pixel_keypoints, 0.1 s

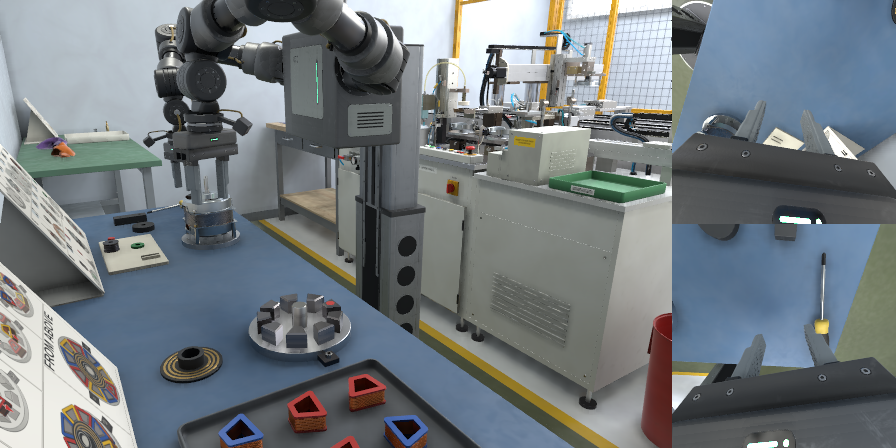R -443 -114 1399, 1 96 29, -73 -19 66, 55. L -239 -55 911, 0 96 29, -61 23 -76, 50. Base. Camera 390, -1 -95 -30

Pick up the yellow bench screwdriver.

R344387535354449534343443535 L369360500 B500500500
